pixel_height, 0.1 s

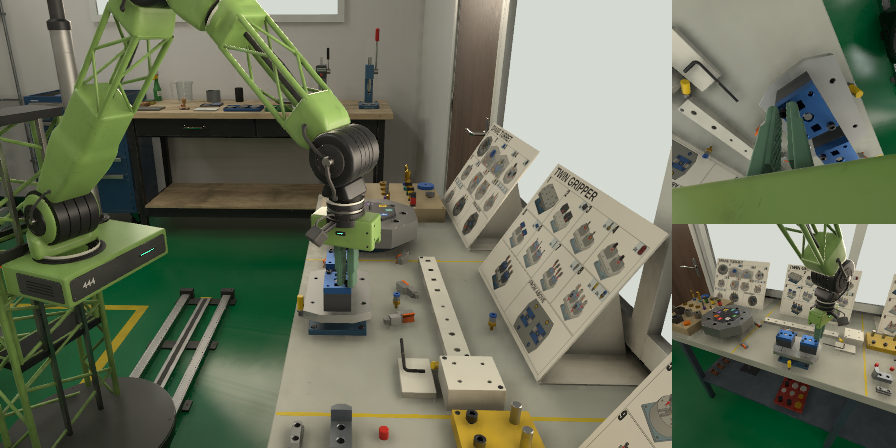R 20 426 819, 3 100 3, -92 1 38, 9. Camera 535, 0 35 94, 100 0 0

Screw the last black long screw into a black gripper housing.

R347286109499538500499
